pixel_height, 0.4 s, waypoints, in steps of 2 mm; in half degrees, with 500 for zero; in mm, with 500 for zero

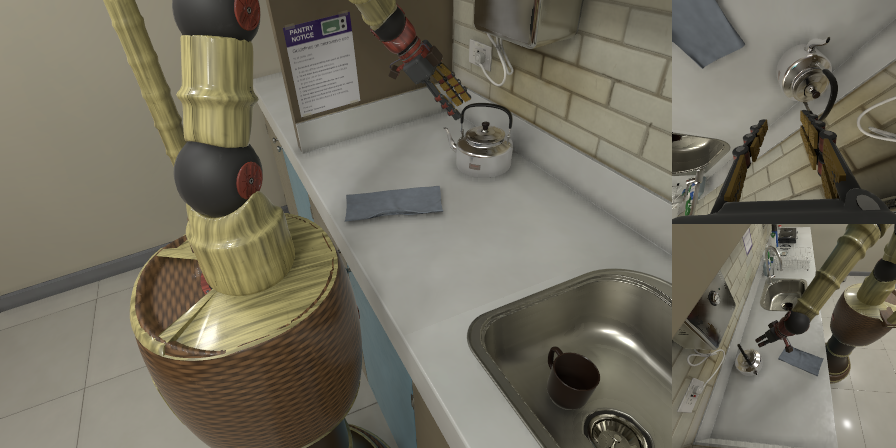R 243 511 1103, 59 81 -4, 39 -24 89, 54. Camera 1654, -9 61 79, 99 15 0

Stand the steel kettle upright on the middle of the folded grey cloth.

R468087574500499499506
